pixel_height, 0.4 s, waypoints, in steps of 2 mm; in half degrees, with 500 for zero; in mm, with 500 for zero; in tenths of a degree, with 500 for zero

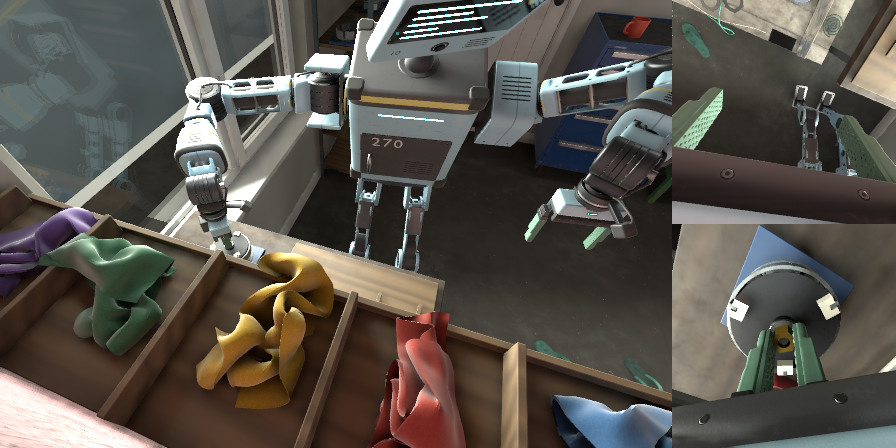R -320 755 574, 0 100 0, 38 0 -92, 18. L 477 563 430, 0 100 0, -98 0 18, 110. Base. Camera 1685, -1 76 65, 100 1 0

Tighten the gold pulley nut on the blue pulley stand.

R227240465500605500495 L559238561 B499500499
